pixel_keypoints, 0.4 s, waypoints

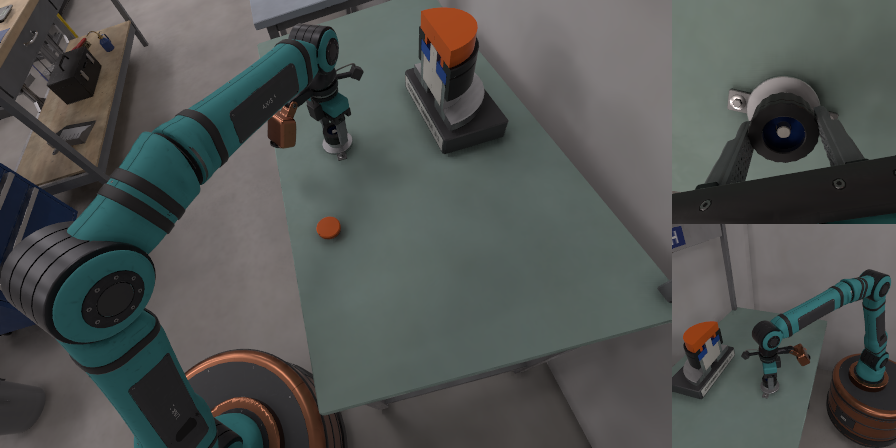R -3 -232 843, 19 51 84, 63 60 -50, 59. Base. Camera 635, -19 -50 -84

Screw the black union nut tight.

R488306503493352502503378503 B500500500
